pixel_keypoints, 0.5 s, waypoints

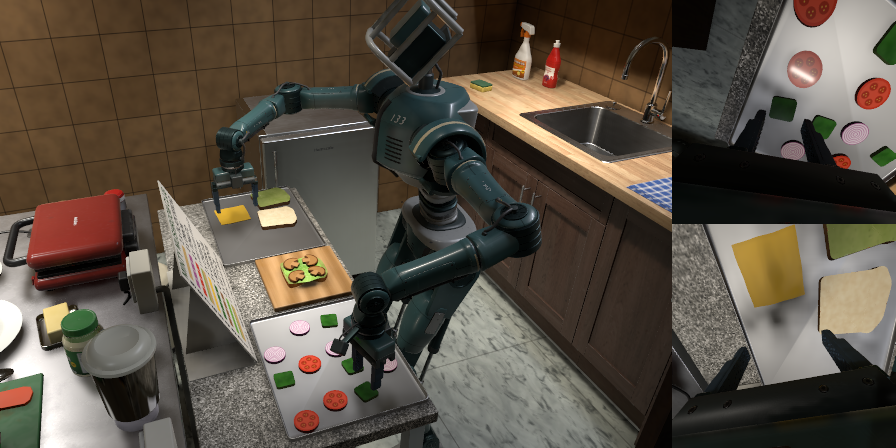R -293 -56 1671, 0 85 52, 92 -20 32, 100. L 62 304 1146, 0 85 52, -56 -44 71, 50. Base. Camera 915, 0 -85 -52

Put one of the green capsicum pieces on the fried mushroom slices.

R397416500 L531679520519728518539760519 B500500500
